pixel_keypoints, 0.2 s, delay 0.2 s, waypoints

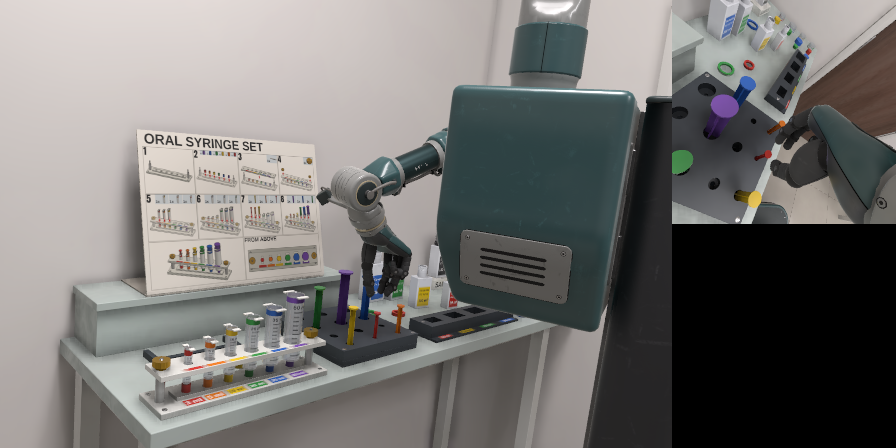R 82 126 1096, -10 99 13, 73 -1 68, 22, tips 15 28 124, 23 65 125, 6 65 125, -10 41 66, -21 39 60. Base. Camera 411, 10 -98 -15

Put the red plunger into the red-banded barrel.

R549515505533607504550603507t500499500i500500500m500499500r500500500l500500500 B500500501
